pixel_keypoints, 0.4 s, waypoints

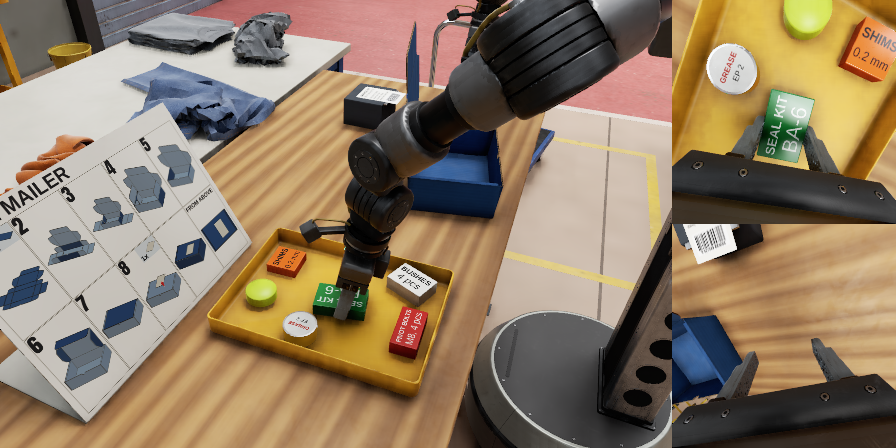R 347 -388 1359, -16 88 46, 37 -38 85, 74. L 14 122 857, -22 76 61, 18 -59 79, 53. Base. Camera 635, 0 -80 -60

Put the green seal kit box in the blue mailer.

R644205500 L527501473511566472505605479 B500500500
